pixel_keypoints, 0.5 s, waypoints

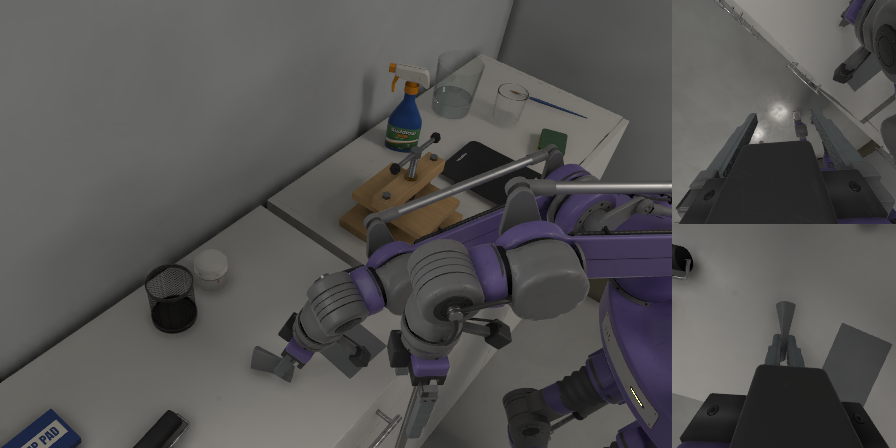R -89 239 1054, -38 54 75, 45 -61 66, 8. L 96 230 828, -8 71 70, -9 -71 70, 80. Camera 952, 8 -71 -70

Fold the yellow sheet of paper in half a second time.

R477649515441714496448702496 L587680500
